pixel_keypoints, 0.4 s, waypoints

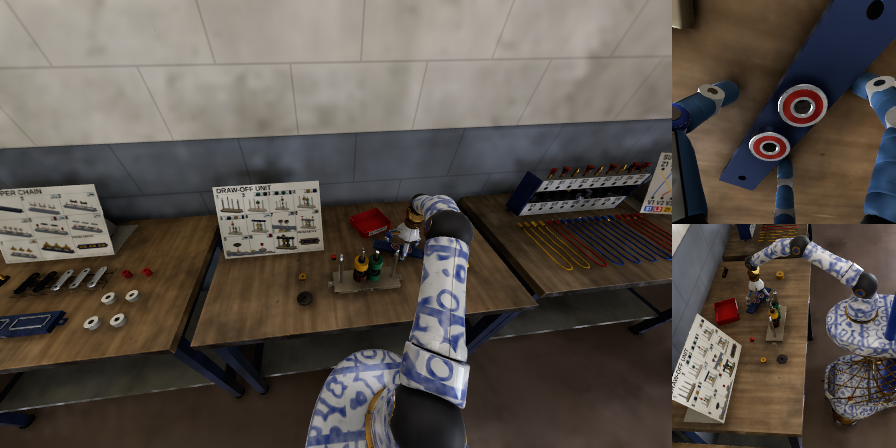R 280 108 970, -8 72 69, 18 -67 72, 111, tips 0 -52 147, 59 36 146, -59 36 146. Base. Camera 1621, 0 -73 -68

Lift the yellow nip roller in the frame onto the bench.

R572506496564554491563518501t500486500i500499500m500499500 B500500500
